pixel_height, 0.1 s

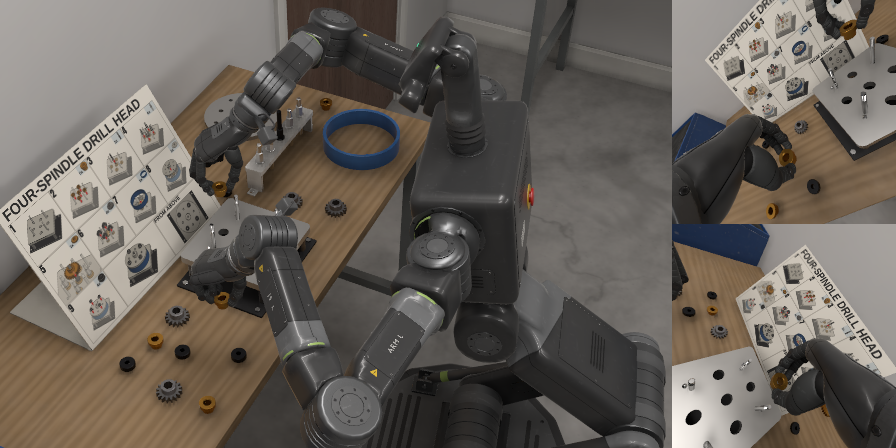R -219 1222 1407, 0 100 0, -98 0 -18, 20, tips 15 29 124, 24 64 126, 6 63 125, -10 43 56, -22 42 51. L -195 1261 1162, 0 100 0, 91 0 -41, 20, tips 15 -31 124, 23 -65 125, 5 -65 125, -10 -42 56, -22 -42 51. Camera 1391, 0 68 73, 100 0 0

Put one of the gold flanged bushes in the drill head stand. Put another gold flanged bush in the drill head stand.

R220204135500501500485t502515496i498489497m500495498r500500500l500500500 L215292143500494500485t502480493i499510497m500510496r500501501l500500500
